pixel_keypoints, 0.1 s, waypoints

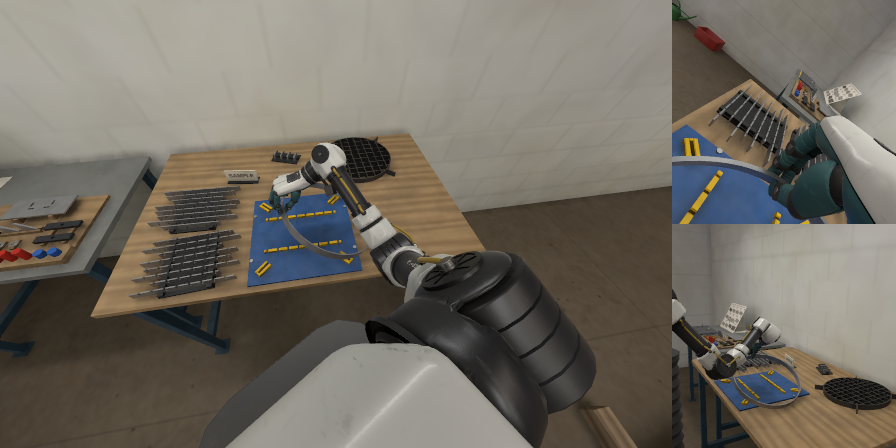R -169 -46 702, -34 64 69, -91 -3 -42, 0, tips 15 38 124, 24 51 125, 7 52 125, -10 43 56, -22 42 51. Base. Head -38 52. Camera 698, 0 -61 -79

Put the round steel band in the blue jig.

R446433500443478500436477500t504524489i497490495m499492495r500499500l500500500 B500500500 E501500
